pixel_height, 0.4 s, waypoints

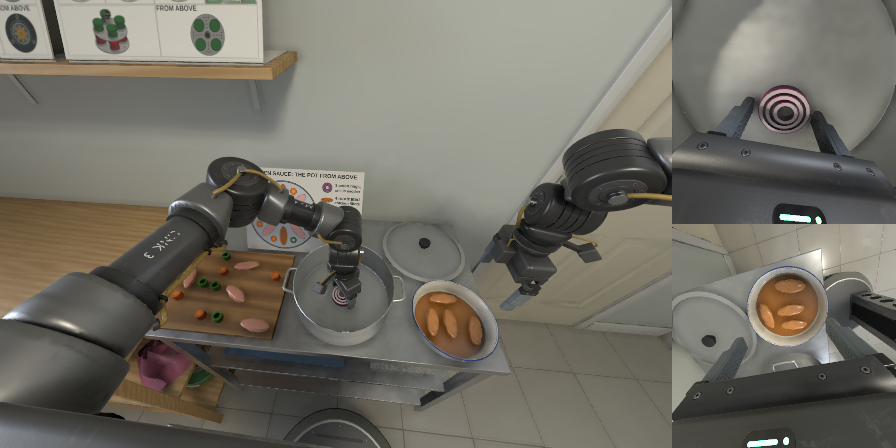R 358 438 272, 0 100 0, -12 0 -99, 110. L 22 642 350, 0 100 0, -51 1 86, 80. Base. Camera 664, 0 70 72, 100 0 0

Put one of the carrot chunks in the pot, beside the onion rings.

R495279226 L340289045500500500501 B500500500
